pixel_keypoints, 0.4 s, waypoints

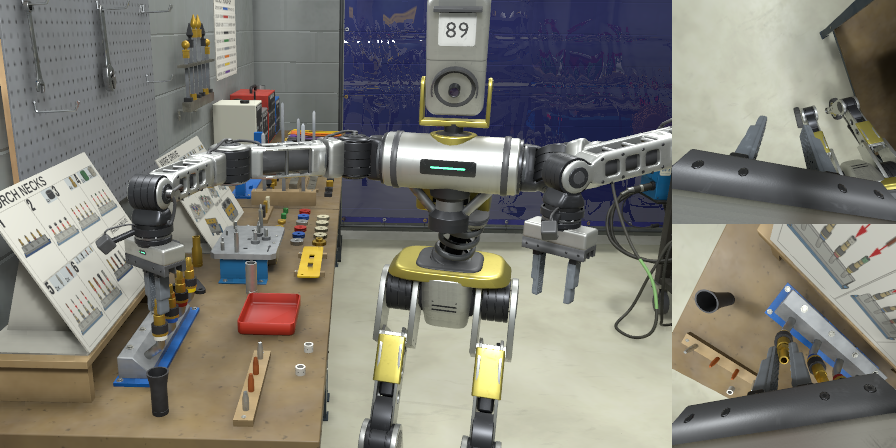R -318 145 1176, -1 96 29, -78 -19 59, 15. L 376 116 1136, -1 96 29, -72 -21 66, 47. Base. Camera 618, 1 -96 -29

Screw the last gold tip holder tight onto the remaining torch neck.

R318525500321623501324615499 L722500500 B500500500
